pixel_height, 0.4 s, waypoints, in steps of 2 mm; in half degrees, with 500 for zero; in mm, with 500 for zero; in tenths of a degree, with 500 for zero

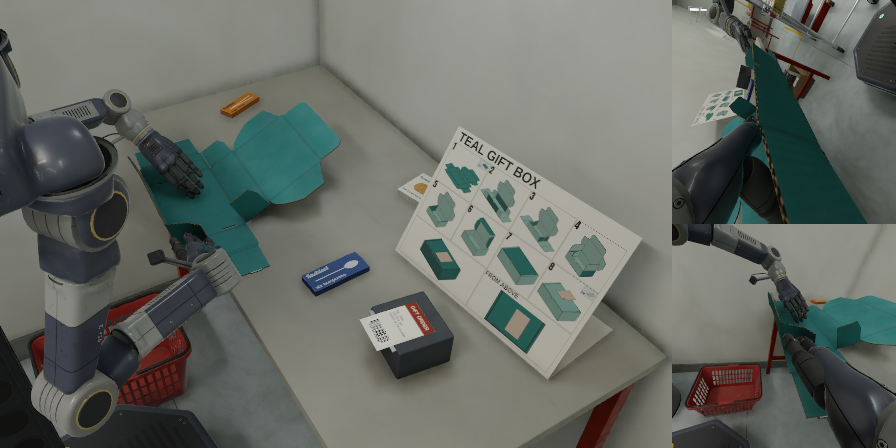R -318 961 924, -45 88 13, -2 -15 99, 28, tips 56 104 74, 27 143 96, 5 150 107, -18 146 96, -40 123 85. L -386 976 1280, 43 86 26, -56 4 82, 96, tips 13 37 105, 21 -130 107, 4 -131 108, -12 -131 104, -30 -124 85. Base. Camera 1774, 0 66 75, 100 0 0

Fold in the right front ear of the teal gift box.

R184266412495489496502t501500500i500501500m499505492r501499501l500500500 L182183393501499501500t509497502i506516509m500500500r500500500l500499499 B500500500
